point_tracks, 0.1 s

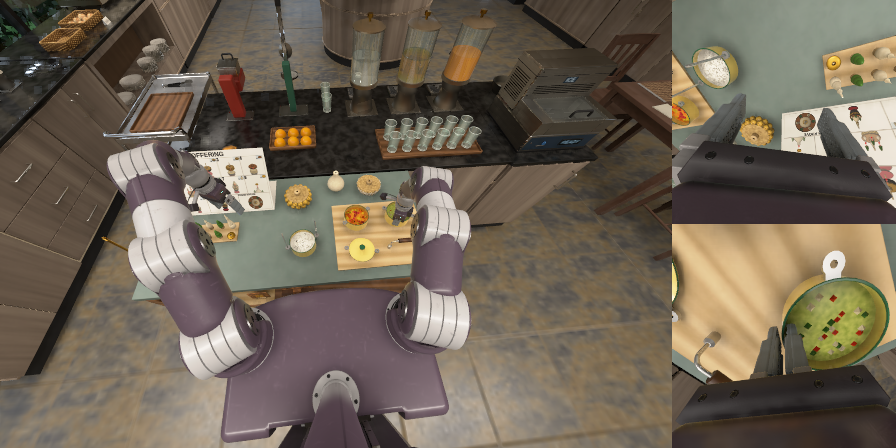R 276 -12 1030, 0 51 86, 33 -81 48, 10. L -395 -62 831, 18 48 86, -91 -24 33, 94. Base. Camera 940, 0 -51 -86
0: (401.7, 205.3, 0.926)
1: (394.3, 223.0, 1.022)
2: (395.6, 217.6, 1.037)
10: (206.9, 186.3, 0.729)
11: (217.2, 203.1, 0.850)
12: (240.5, 209.9, 0.813)
base: (0.000, 0.000, 0.000)

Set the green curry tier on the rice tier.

0: (401.5, 205.3, 0.927)
1: (394.4, 222.2, 1.026)
2: (395.3, 218.6, 1.036)
10: (206.9, 186.3, 0.728)
11: (217.2, 203.1, 0.850)
12: (240.5, 209.8, 0.813)
